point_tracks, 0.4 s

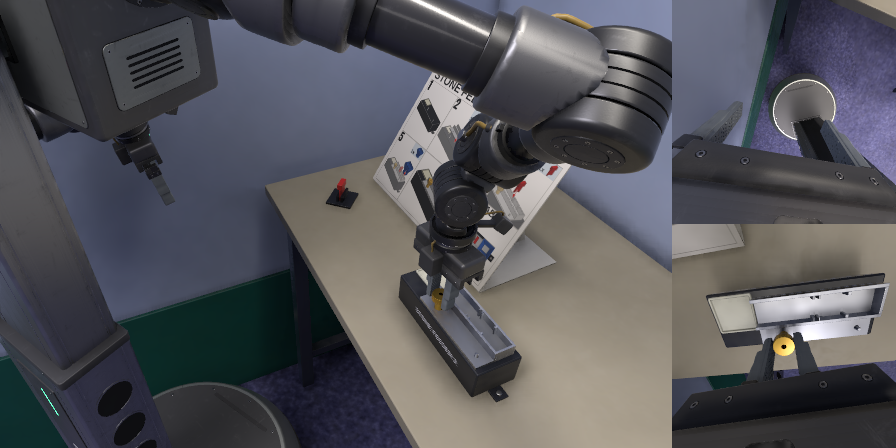R 172 117 867, 0 77 64, 51 55 -66, 27. L -356 -84 1069, 18 70 70, 48 56 -68, 110. Base. Camera 739, 0 -77 -64
0: (449.6, 239.4, 0.790)
1: (430.6, 285.2, 0.882)
2: (449.0, 303.5, 0.851)
10: (133.1, 133.4, 0.985)
11: (167.6, 198.6, 1.024)
12: (151.6, 166.1, 1.113)
base: (0.000, 0.000, 0.000)

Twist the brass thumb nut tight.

0: (449.7, 239.6, 0.790)
1: (431.7, 281.3, 0.889)
2: (448.2, 308.1, 0.844)
10: (133.0, 133.4, 0.985)
11: (167.6, 198.6, 1.024)
12: (151.5, 166.1, 1.113)
